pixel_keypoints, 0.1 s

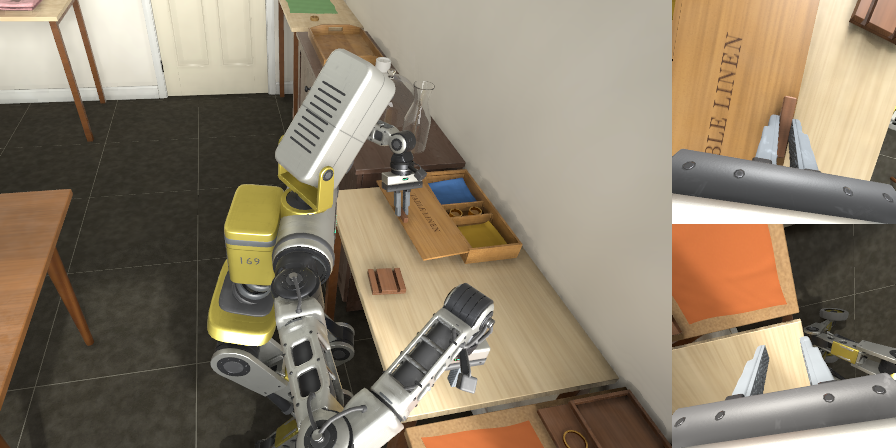R 191 288 859, -7 76 65, -98 9 -20, 40. L 197 -39 1406, 4 93 37, -96 14 -25, 14. Base. Camera 936, 6 -76 -65

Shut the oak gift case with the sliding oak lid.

R617675500 L567424501563481502569480500 B500500500
